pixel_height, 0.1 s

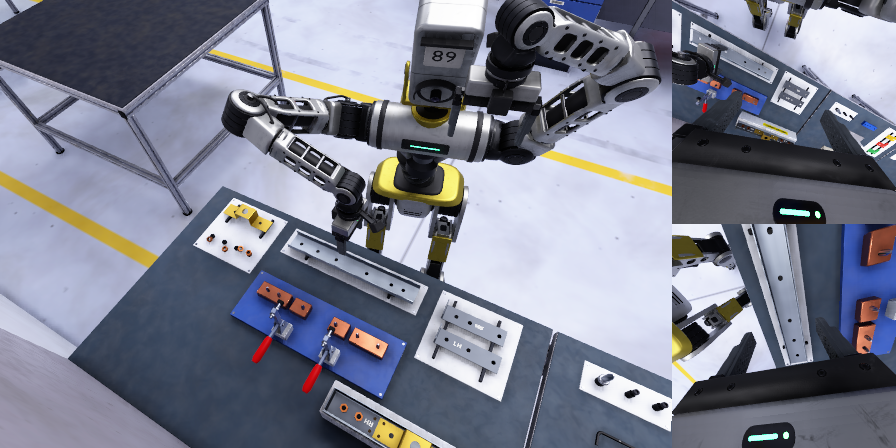R -6 895 572, -1 100 0, -48 0 -88, 84. L 251 514 550, 0 100 0, 97 0 -25, 110. Base. Camera 1067, -4 82 57, 100 5 0

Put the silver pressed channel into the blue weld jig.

R350245127499501499500 L484132553
